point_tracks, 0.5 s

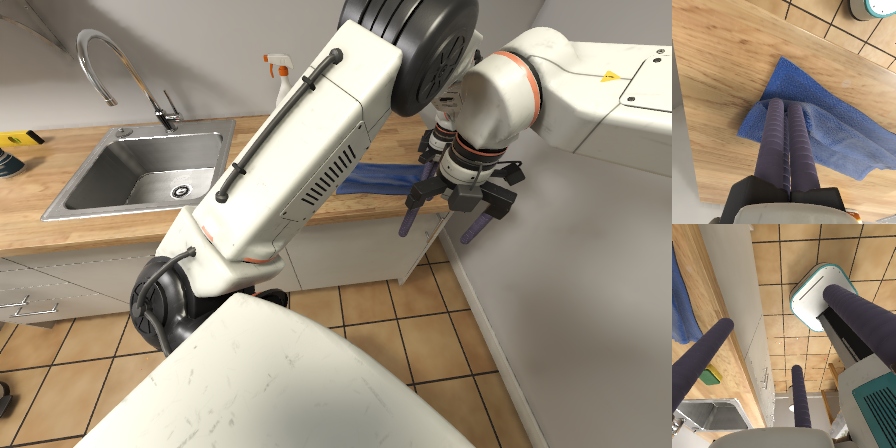R 190 -5 442, 0 57 82, 79 50 -35, 116. L 294 -151 733, 1 57 82, -76 53 -36, 9. Camera 1473, 0 -57 -82
0: (458.9, 174.8, 0.344)
1: (400.7, 203.9, 0.466)
2: (465.6, 238.5, 0.418)
10: (438.8, 145.6, 0.634)
11: (422.2, 178.9, 0.727)
12: (427.7, 174.8, 0.738)

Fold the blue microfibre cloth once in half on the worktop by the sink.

0: (458.9, 174.5, 0.344)
1: (400.7, 203.6, 0.467)
2: (465.6, 238.1, 0.419)
10: (437.6, 151.3, 0.643)
11: (418.5, 185.9, 0.731)
12: (429.4, 177.4, 0.753)
